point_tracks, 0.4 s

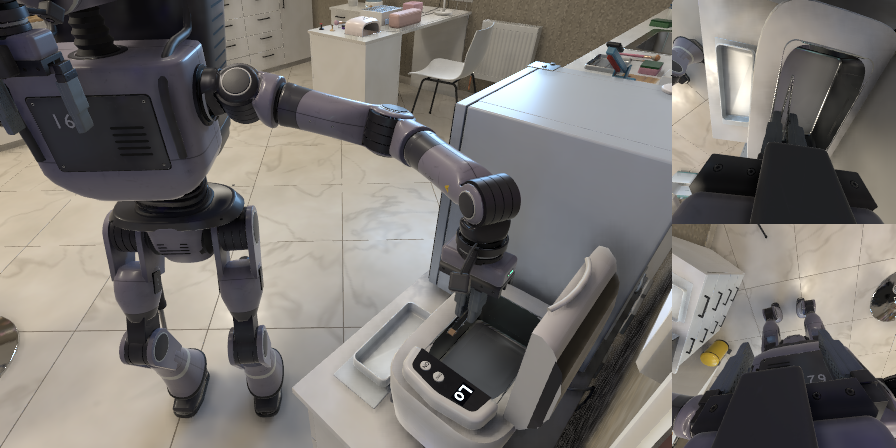R -424 -149 593, 3 80 60, -100 2 2, 94. L 213 137 648, 6 81 58, 72 36 -59, 10. Camera 690, -3 -80 -60
0: (4.7, 33.8, 0.521)
1: (85.4, 120.9, 0.592)
2: (9.3, 122.8, 0.594)
10: (478.2, 250.8, 0.578)
11: (476.3, 312.9, 0.639)
12: (458.9, 303.7, 0.657)

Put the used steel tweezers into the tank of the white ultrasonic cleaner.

0: (4.4, 34.0, 0.520)
1: (85.3, 121.0, 0.592)
2: (9.1, 123.0, 0.594)
10: (501.9, 263.7, 0.558)
11: (495.6, 324.9, 0.622)
12: (479.7, 315.7, 0.638)
